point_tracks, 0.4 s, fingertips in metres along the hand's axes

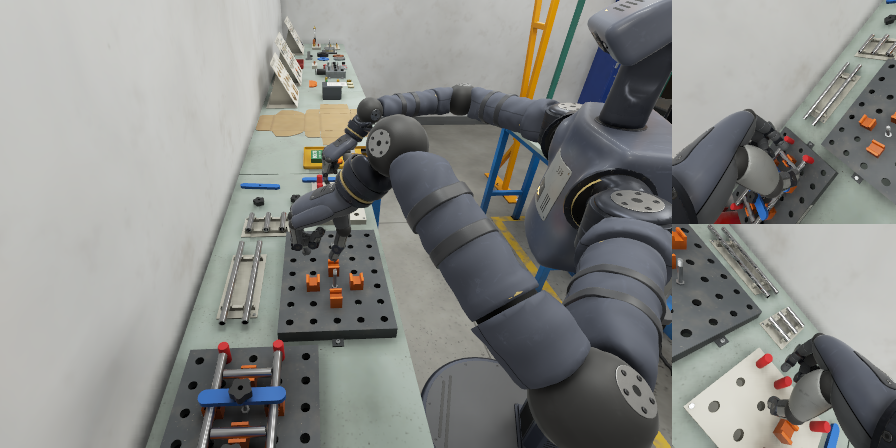R 2 -129 1112, -1 83 56, -93 20 -31, 23, tips 15 20 124, 15 74 126, 6 43 74, -10 40 66, -22 39 60. L -26 42 586, -1 82 57, 95 18 -24, 17, tips 15 -25 125, 15 -69 125, 7 -43 75, -10 -40 66, -22 -39 60. Base. Camera 1504, 1 -82 -57
0: (336.1, 142.0, 1.045)
1: (342.3, 178.9, 1.119)
2: (328.9, 181.3, 1.106)
3 thumb: (0.015, 0.020, 0.124)
4 index: (0.015, 0.074, 0.126)
5 middle: (0.006, 0.043, 0.074)
6 ring: (-0.010, 0.040, 0.066)
7 little: (-0.022, 0.039, 0.060)
10: (317.6, 182.4, 0.517)
11: (329.7, 252.0, 0.581)
12: (307.9, 247.4, 0.590)
13 thumb: (0.015, -0.025, 0.125)
14 index: (0.015, -0.069, 0.125)
15 middle: (0.007, -0.043, 0.075)
16 ring: (-0.010, -0.040, 0.066)
17 little: (-0.022, -0.039, 0.060)
base: (0.000, 0.000, 0.000)

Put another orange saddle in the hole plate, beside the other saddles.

0: (336.5, 137.8, 1.108)
1: (342.8, 173.6, 1.179)
2: (329.2, 174.2, 1.174)
4 index: (0.015, 0.074, 0.125)
5 middle: (0.006, 0.044, 0.074)
6 ring: (-0.010, 0.040, 0.065)
7 little: (-0.021, 0.039, 0.060)
10: (317.7, 182.7, 0.517)
11: (329.7, 252.2, 0.581)
12: (307.9, 247.7, 0.590)
13 thumb: (0.015, -0.024, 0.125)
14 index: (0.015, -0.069, 0.126)
16 ring: (-0.010, -0.040, 0.067)
17 little: (-0.021, -0.039, 0.060)
